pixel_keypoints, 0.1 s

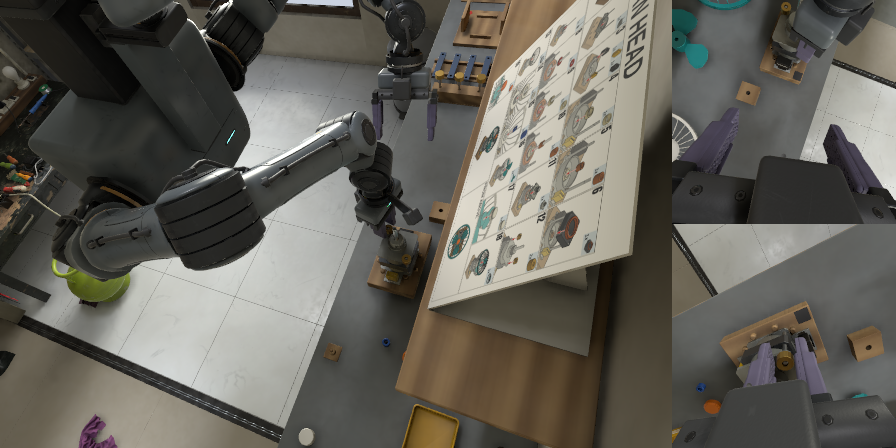R 102 3 917, 20 48 85, 56 -77 30, 25. L 139 -185 881, 8 86 51, -96 -7 27, 94. Base. Camera 907, -20 -48 -85

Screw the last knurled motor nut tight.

R539457497546517494548488502 L567271500 B500500500
